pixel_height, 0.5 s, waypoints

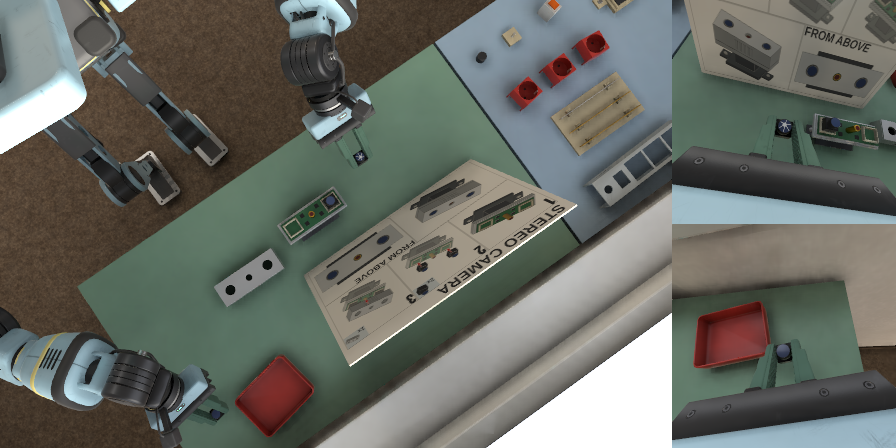R -227 936 -293, 47 74 -48, -71 0 -70, 21. L 43 879 186, 40 72 -57, -82 0 -57, 23. Base. Camera 992, 0 100 7, 100 0 0

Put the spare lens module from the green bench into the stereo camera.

R234337103500434500479 L358155113500500500478 B500500500
